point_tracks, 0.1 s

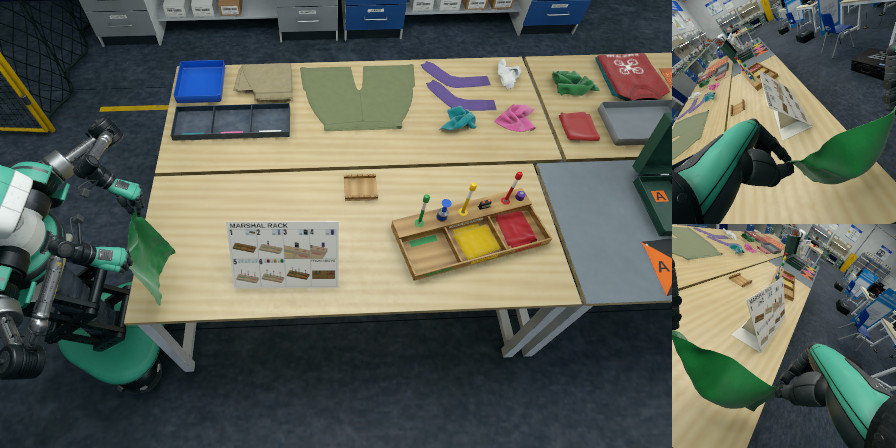R -685 127 1519, -1 38 92, 100 -4 3, 0, tips 13 41 126, 16 52 126, 6 45 63, -10 43 56, -22 42 51. L -696 -36 1621, 1 72 69, -100 4 -3, 0, tips 15 -40 125, 16 -53 126, 7 -45 63, -10 -43 56, -22 -42 51. Base. Camera 1725, 0 -53 -84
0: (109.4, 249.6, 1.408)
1: (122.4, 261.8, 1.519)
2: (128.6, 261.6, 1.519)
3: (0.013, 0.041, 0.126)
4: (0.016, 0.052, 0.126)
5: (0.006, 0.045, 0.063)
6: (-0.010, 0.043, 0.056)
7: (-0.022, 0.042, 0.051)
10: (124.4, 185.9, 1.538)
11: (132.6, 212.7, 1.621)
12: (138.4, 212.5, 1.622)
13: (0.015, -0.040, 0.125)
14: (0.016, -0.053, 0.126)
15: (0.007, -0.045, 0.063)
16: (-0.010, -0.043, 0.056)
17: (-0.022, -0.042, 0.051)
base: (0.000, 0.000, 0.000)

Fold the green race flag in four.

0: (109.4, 249.5, 1.408)
1: (122.4, 261.8, 1.519)
2: (128.6, 261.5, 1.519)
3: (0.016, 0.056, 0.121)
4: (0.019, 0.039, 0.121)
5: (0.006, 0.044, 0.063)
7: (-0.021, 0.042, 0.051)
13: (0.016, -0.052, 0.121)
14: (0.018, -0.040, 0.121)
17: (-0.021, -0.042, 0.051)
base: (0.000, 0.000, -0.001)
